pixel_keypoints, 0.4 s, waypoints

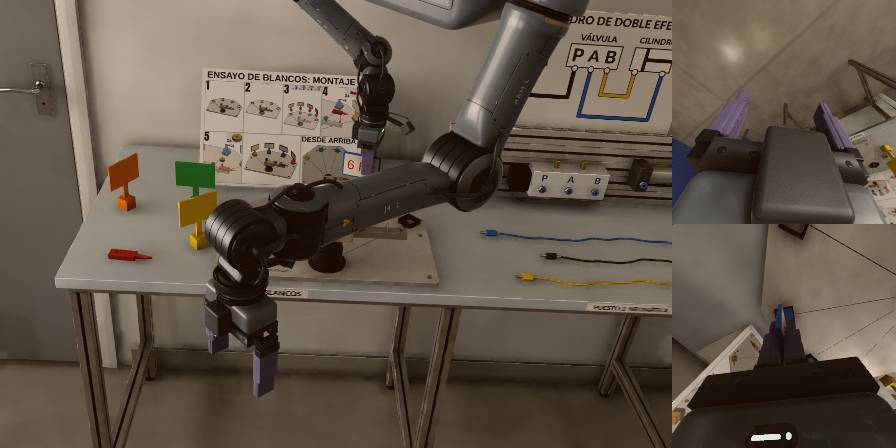R 78 -135 1765, -8 85 53, -25 49 -83, 9. L -130 189 977, -7 85 53, -67 -43 61, 94. Base. Camera 925, 7 -85 -53

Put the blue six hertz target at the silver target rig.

R536351501533412507528425496 L405601499 B500500500
